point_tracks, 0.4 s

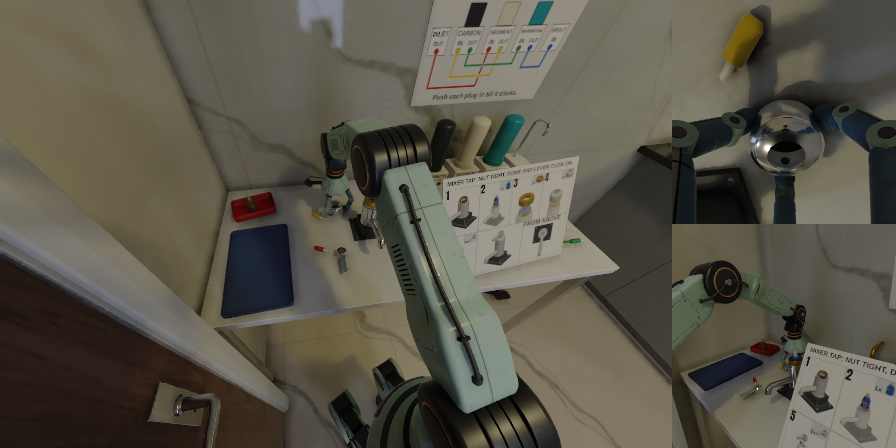R -3 -61 881, 0 67 74, 49 -65 58, 49, tips 0 -31 145, 29 16 146, -29 18 146. Base. Camera 632, 0 -67 -74
0: (334.1, 180.2, 0.791)
1: (329.5, 212.3, 0.860)
2: (338.7, 200.8, 0.901)
3: (0.000, -0.031, 0.145)
4: (0.029, 0.016, 0.146)
5: (-0.029, 0.018, 0.146)
base: (0.000, 0.000, 0.000)

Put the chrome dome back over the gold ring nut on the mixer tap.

0: (334.0, 173.3, 0.771)
1: (330.4, 205.5, 0.844)
2: (337.8, 196.4, 0.876)
3: (0.000, 0.000, 0.130)
4: (-0.011, -0.006, 0.120)
5: (0.011, -0.007, 0.119)
